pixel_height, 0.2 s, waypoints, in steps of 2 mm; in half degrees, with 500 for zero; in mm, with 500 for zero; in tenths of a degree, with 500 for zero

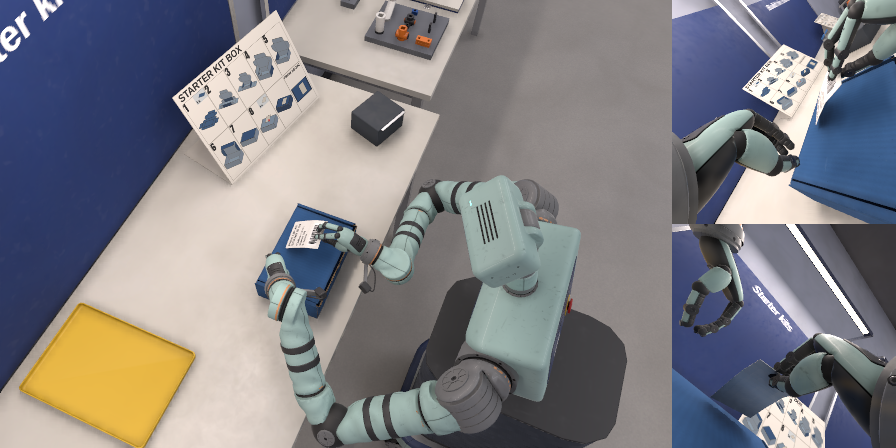R -36 1184 678, -85 36 40, -32 -93 15, 0, tips 14 33 104, 21 39 104, 3 43 105. L -133 1197 586, -9 95 30, 36 31 -88, 8, tips 12 -29 105, 17 -50 105, 4 -50 105. Base. Camera 2137, 0 86 51, 100 0 0

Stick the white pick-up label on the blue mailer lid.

R318234477500500500501t505517493i494490495m501493496 L277270470500500500501t500500500i500500500m500500500 B500500500
